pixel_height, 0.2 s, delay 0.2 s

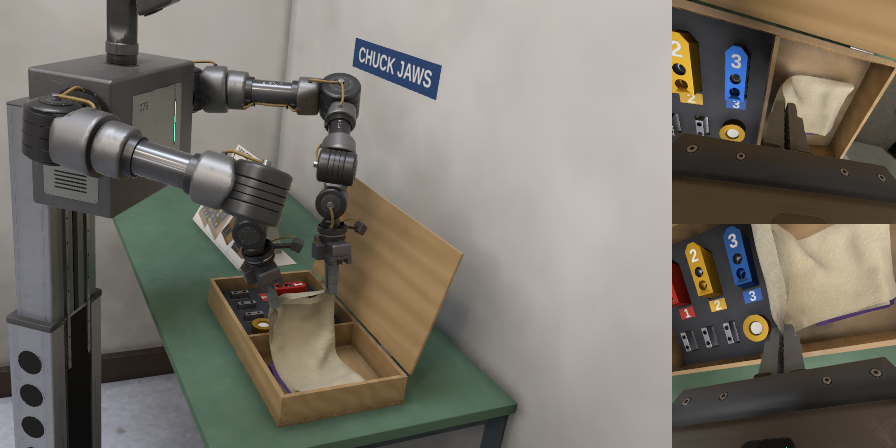R -56 721 1376, 29 93 23, 42 10 -90, 3. L 73 706 1441, 10 99 -11, 41 -15 -90, 3. Base. Camera 880, 4 35 93, 99 -12 0

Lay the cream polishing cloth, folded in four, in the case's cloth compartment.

R278308156499500498497 L337296170499500499497 B500500500
